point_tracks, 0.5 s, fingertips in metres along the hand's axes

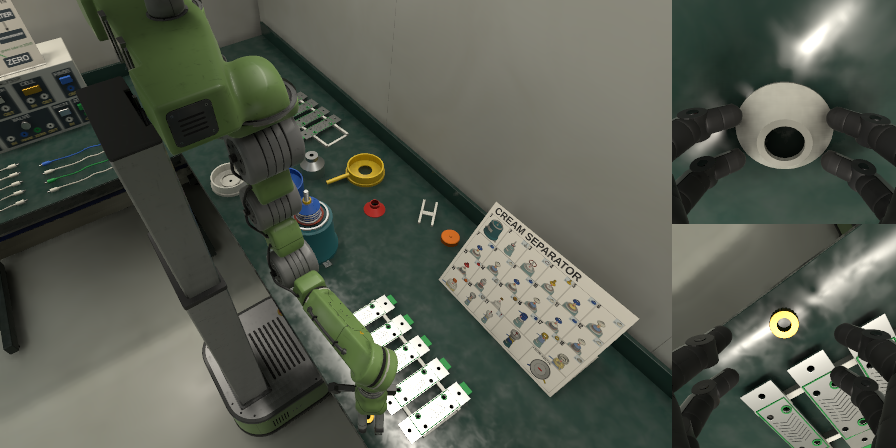R 77 428 1011, 2 64 77, 1 -77 64, 74, tips 19 -45 146, 18 45 146, -18 45 146, -18 -45 147. L -292 -303 1728, 2 64 77, 19 -76 62, 56, tips 18 36 137, 18 -36 137, -18 -36 137, -18 36 137. Base. Camera 1919, -2 -64 -77
0: (370.0, 388.6, 0.918)
1: (368.8, 427.7, 0.981)
2: (367.4, 385.8, 1.041)
3 thumb: (0.019, -0.045, 0.146)
4 index: (0.018, 0.045, 0.146)
5 middle: (-0.018, 0.045, 0.146)
6 ring: (-0.018, -0.045, 0.147)
10: (257.4, 122.5, 1.635)
11: (264.7, 141.0, 1.752)
12: (259.1, 153.4, 1.704)
13 thumb: (0.018, 0.036, 0.137)
14 index: (0.018, -0.036, 0.137)
15 middle: (-0.018, -0.036, 0.137)
16 ring: (-0.018, 0.036, 0.137)
base: (0.000, 0.000, 0.000)

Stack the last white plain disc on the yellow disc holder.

0: (370.0, 388.6, 0.918)
1: (368.8, 427.8, 0.980)
2: (367.4, 385.6, 1.041)
4 index: (0.018, 0.046, 0.146)
5 middle: (-0.018, 0.046, 0.146)
10: (257.7, 124.3, 1.642)
11: (265.1, 142.5, 1.758)
12: (259.5, 154.9, 1.711)
15 middle: (-0.018, -0.037, 0.137)
